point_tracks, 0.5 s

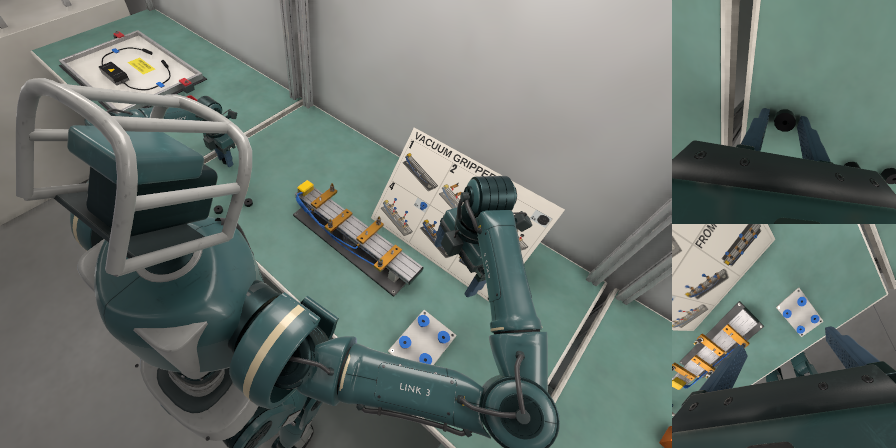R 238 82 750, 0 60 80, 33 75 -57, 110. L -383 -223 1306, 0 60 80, 73 55 -42, 40. Base. Camera 923, 0 -60 -80
0: (471.9, 228.8, 0.654)
1: (438.5, 239.0, 0.787)
2: (471.9, 292.4, 0.713)
10: (215.5, 131.1, 1.210)
11: (229.7, 162.9, 1.294)
12: (219.2, 154.5, 1.319)
base: (0.000, 0.000, 0.000)

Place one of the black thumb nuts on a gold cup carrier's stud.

10: (215.3, 129.5, 1.204)
11: (226.1, 158.8, 1.296)
12: (222.5, 156.0, 1.304)
